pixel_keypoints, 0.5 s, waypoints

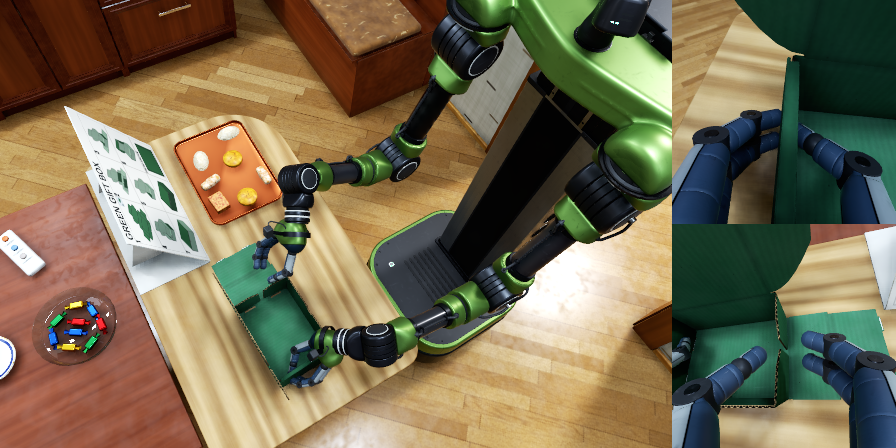R -167 113 1274, -54 76 35, -59 -64 48, 31, tips 0 -24 145, 12 24 147, -12 24 147. L -96 358 1250, -68 66 33, -56 -75 35, 3, tips 0 11 143, 12 -9 145, -12 -9 145. Base. Camera 1319, 7 -46 -88

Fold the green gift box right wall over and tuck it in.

R452467507440539507431524508t500500500i500499500m500500500 L491680499454720496458728498t500480489i500516492m500516492 B500500500
